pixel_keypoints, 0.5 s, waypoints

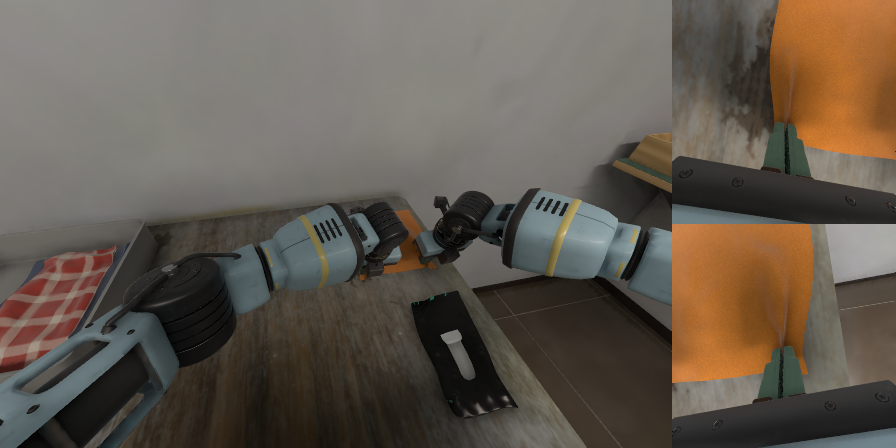R 227 88 656, -9 50 86, 96 -17 20, 2. L 70 110 630, -5 50 87, 99 -10 11, 2. Base. Head 0 40. Camera 1266, 0 -76 -64

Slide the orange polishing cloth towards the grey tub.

R611494466586531472591530470 L536510467530545471523547472 B500500500 E501500
